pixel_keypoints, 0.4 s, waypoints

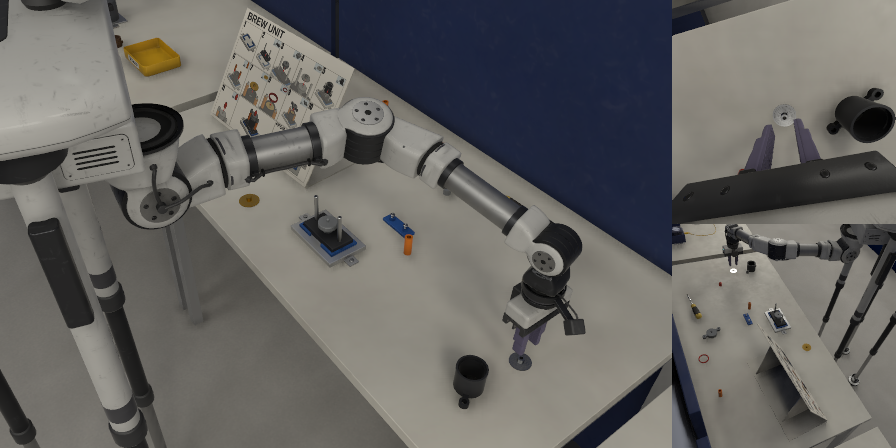R 335 207 1173, 0 75 66, -81 39 -44, 28. Base. Camera 988, 0 -75 -66

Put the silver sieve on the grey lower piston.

R696629525691686523674705523 B500500500
